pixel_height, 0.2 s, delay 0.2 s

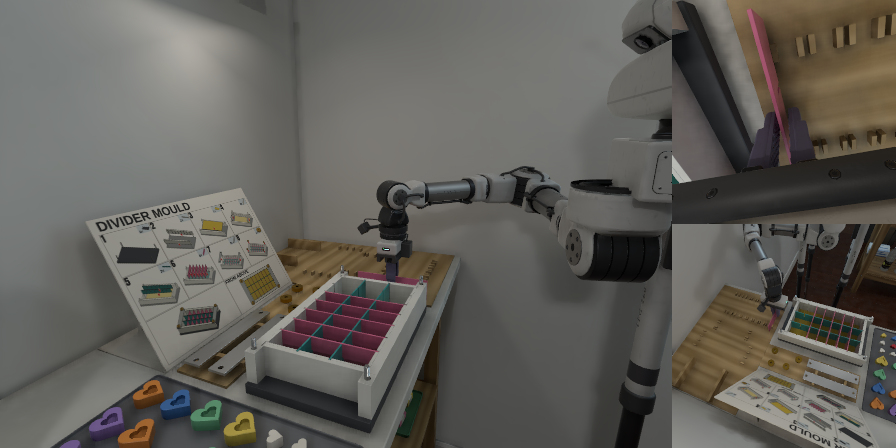R 131 368 855, 0 100 0, 42 0 91, 12. Base. Camera 397, -1 24 97, 100 3 0

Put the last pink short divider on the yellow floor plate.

R391280037500500500489
